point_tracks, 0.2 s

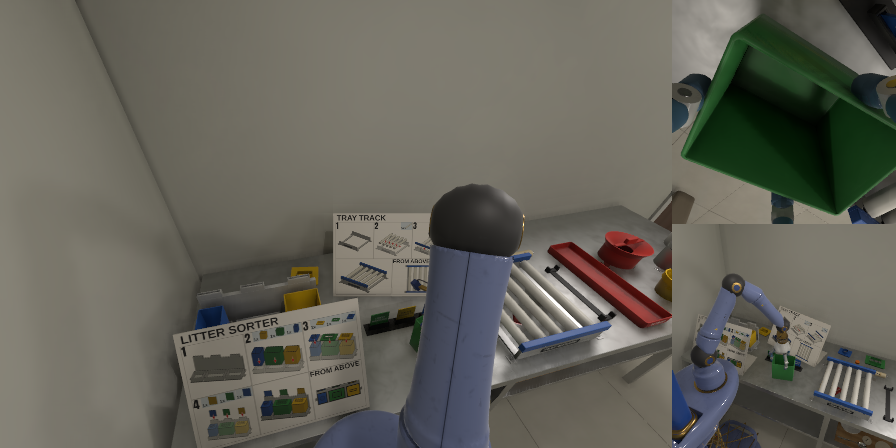R 285 277 760, 0 79 62, 88 -30 37, 99, tips 0 -58 147, 49 27 146, -51 28 147. Base. Camera 828, 0 -79 -61
0: (450.6, 297.1, 0.686)
1: (423.0, 334.3, 0.738)
2: (455.1, 315.4, 0.783)
3: (0.000, -0.058, 0.147)
4: (0.049, 0.027, 0.146)
5: (-0.051, 0.028, 0.147)
base: (0.000, 0.000, 0.000)

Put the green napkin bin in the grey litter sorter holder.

0: (452.0, 292.6, 0.677)
1: (426.1, 329.4, 0.731)
2: (454.5, 312.8, 0.770)
3: (0.000, -0.046, 0.147)
4: (0.028, 0.020, 0.144)
5: (-0.030, 0.017, 0.145)
